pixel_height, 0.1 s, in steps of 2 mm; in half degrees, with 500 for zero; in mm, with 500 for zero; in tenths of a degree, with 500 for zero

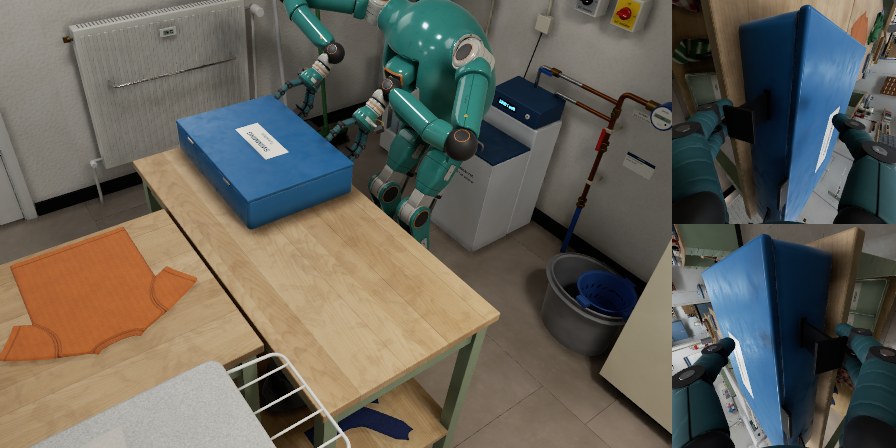R -117 1018 1835, -63 64 -43, 53 77 36, 110, tips 0 -64 145, 12 63 146, -12 63 146. L 57 1017 1586, -63 64 -43, -53 -77 -36, 110, tips 0 64 145, 12 -63 147, -12 -63 146. Base. Camera 1925, 3 64 77, 100 -4 0

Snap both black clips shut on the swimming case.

R288103456500500500499t500500500i500500500m500500500 L339144457500500500499t500499500i500500500m500500500 B500500500
